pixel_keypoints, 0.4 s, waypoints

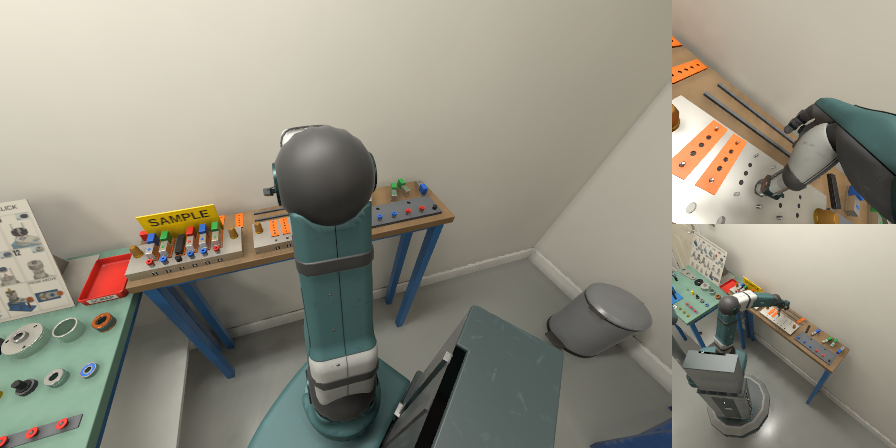R -123 -55 814, -1 72 69, -22 -68 70, 54, tips 15 -1 124, 15 93 125, 6 43 74. Base. Head -53 44. Camera 600, 0 -72 -69

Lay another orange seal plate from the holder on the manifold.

R488409612492465601489443603t500500500i500500500m500500500 B500500500
